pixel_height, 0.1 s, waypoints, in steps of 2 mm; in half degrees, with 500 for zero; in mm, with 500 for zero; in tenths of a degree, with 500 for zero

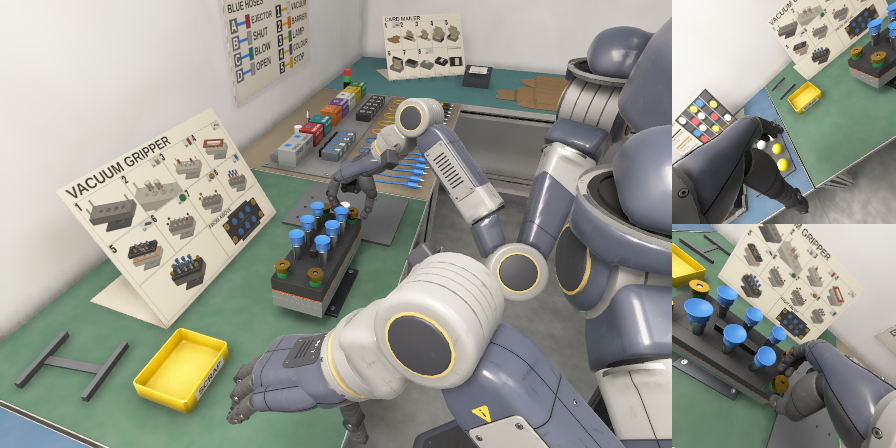R 35 474 725, 0 100 0, -95 0 32, 35, tips 15 22 124, 24 72 125, 7 72 125, -9 40 66, -21 39 59. L -30 411 247, 0 100 0, 92 0 -40, 96, tips 15 12 123, 21 -106 124, 4 -106 125, -13 -107 122, -28 -104 102. Base. Camera 1411, 0 57 82, 100 0 0

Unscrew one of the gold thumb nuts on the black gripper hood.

R351210468501574500499t500500500i500500500m500500500r500500500l500500501 L305410500500500500500 B501501500
